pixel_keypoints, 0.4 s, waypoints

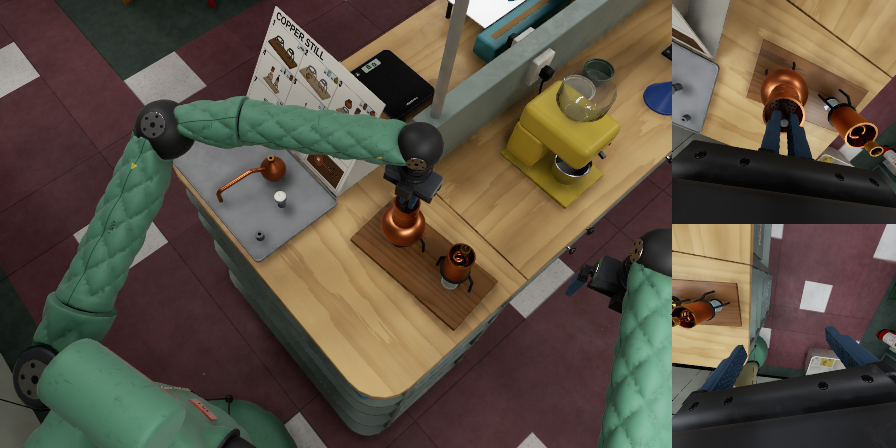R 477 142 983, 1 45 90, 88 42 -22, 110. L 157 -52 1209, 1 44 90, 83 50 -26, 11. Camera 1291, -1 -44 -90

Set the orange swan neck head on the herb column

R797582500730594500802642500 L577421501578471500563457502
